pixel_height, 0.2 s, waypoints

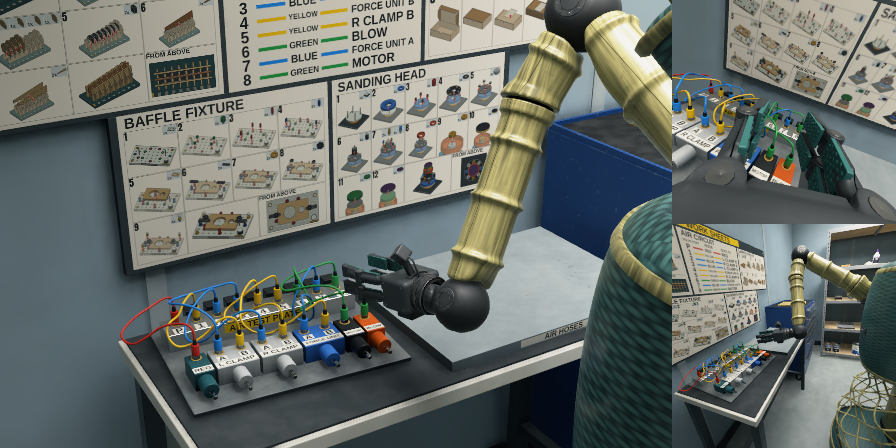R 36 766 1502, -63 15 76, 77 0 64, 47. Base. Camera 931, -1 41 91, 100 2 0

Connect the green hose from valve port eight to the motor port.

R370249216487500490513 B500500500
